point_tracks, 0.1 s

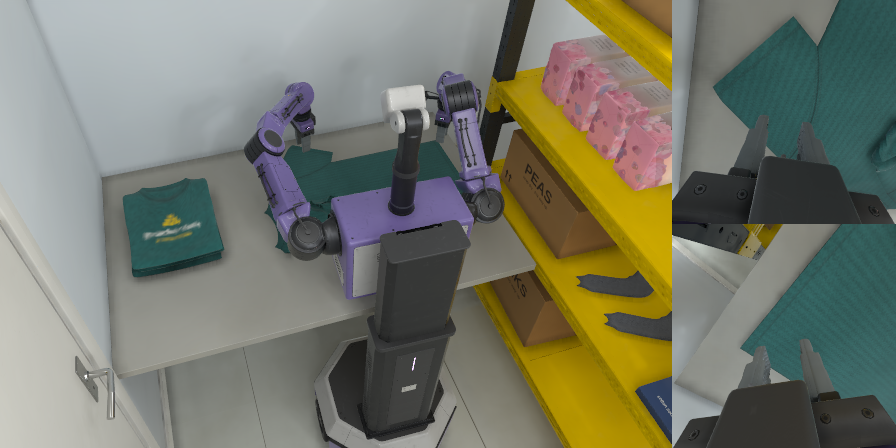R 373 -313 2051, 0 67 74, -37 69 -62, 36. L -114 -277 2021, 2 66 75, 47 66 -58, 36. Base. Camera 1423, 0 -67 -75
0: (445.7, 106.4, 1.961)
1: (442.8, 129.5, 2.068)
2: (438.7, 139.0, 2.033)
10: (300.2, 115.9, 1.930)
11: (305.8, 148.0, 2.005)
12: (298.8, 138.7, 2.037)
base: (0.000, 0.000, 0.000)

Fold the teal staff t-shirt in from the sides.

0: (443.7, 106.5, 1.982)
1: (439.8, 129.4, 2.089)
2: (438.0, 139.2, 2.052)
10: (295.7, 117.1, 1.945)
11: (304.0, 147.5, 2.024)
12: (294.7, 139.2, 2.053)
